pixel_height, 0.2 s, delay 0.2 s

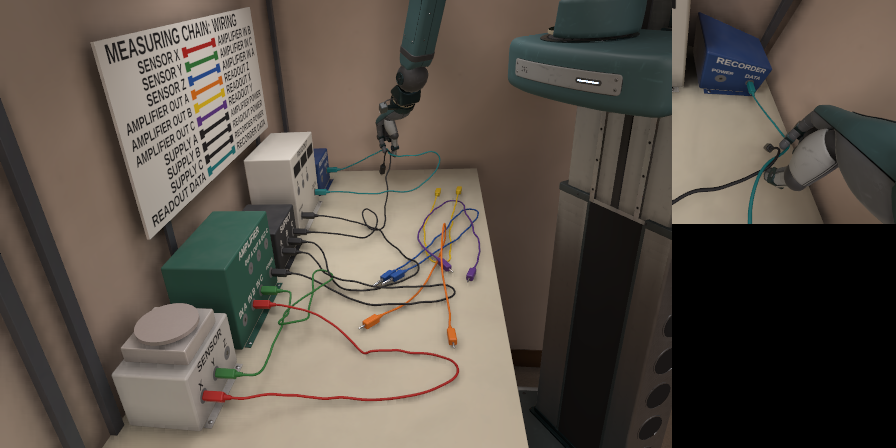R 108 454 1368, 2 100 -5, -44 5 90, 20, tips 15 23 125, 15 72 126, 6 43 74. Base. Camera 567, -4 44 90, 100 9 0

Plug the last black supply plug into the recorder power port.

R400153099501505500499t500500500i500497499m500500500 B500500500
